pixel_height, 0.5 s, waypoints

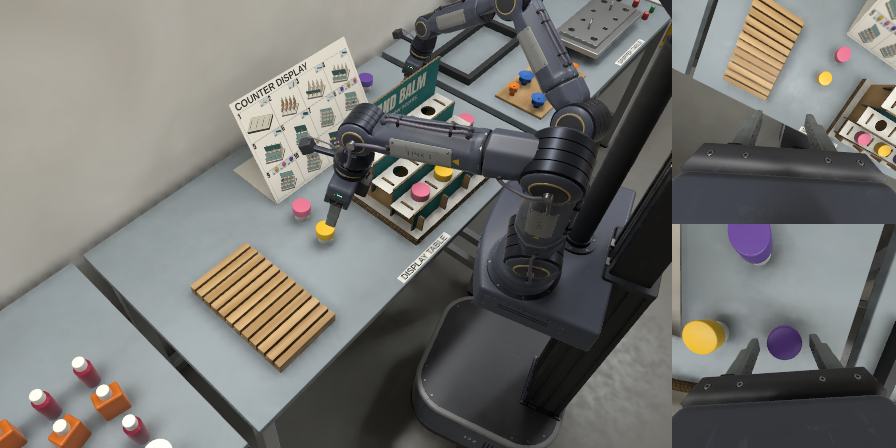R 230 1127 1489, -18 98 9, 46 0 89, 72. L 2 855 733, -19 98 7, 33 0 94, 61. Base. Camera 1183, 0 78 63, 100 0 0

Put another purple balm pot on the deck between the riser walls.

R407084050500500501466 L337207328 B500500500
